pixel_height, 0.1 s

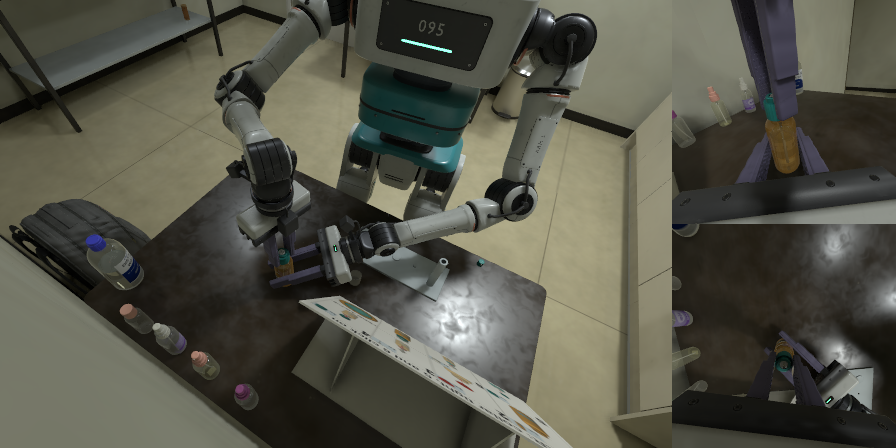R -80 584 361, 1 100 0, 70 0 71, 29. L -100 659 356, -93 30 -20, -20 0 98, 41. Base. Camera 695, 5 79 61, 100 -6 0

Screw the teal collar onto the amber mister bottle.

R281254110500500500515 L274272036500500500495 B500500500
